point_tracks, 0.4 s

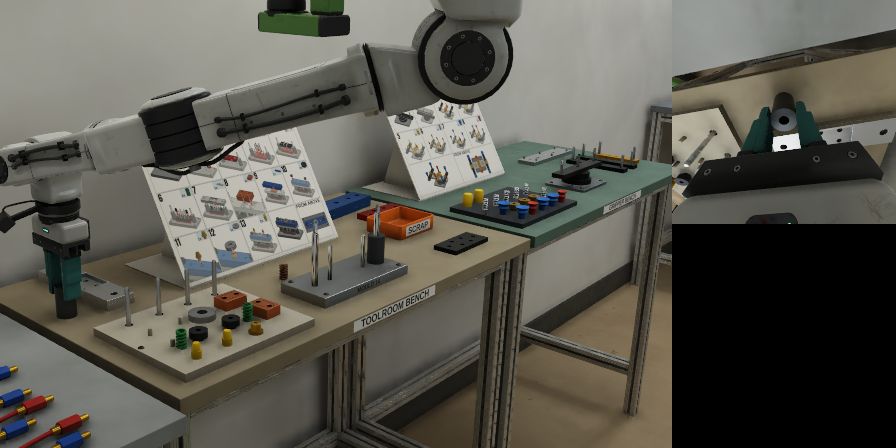R -452 107 1386, -2 95 30, -75 -21 63, 34. Base. Camera 570, 2 -95 -30
0: (58.2, 218.6, 1.350)
1: (72.9, 291.6, 1.369)
2: (55.3, 283.2, 1.403)
base: (0.000, 0.000, 0.000)

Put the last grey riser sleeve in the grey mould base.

0: (59.9, 207.5, 1.346)
1: (72.6, 280.1, 1.368)
2: (58.6, 273.6, 1.395)
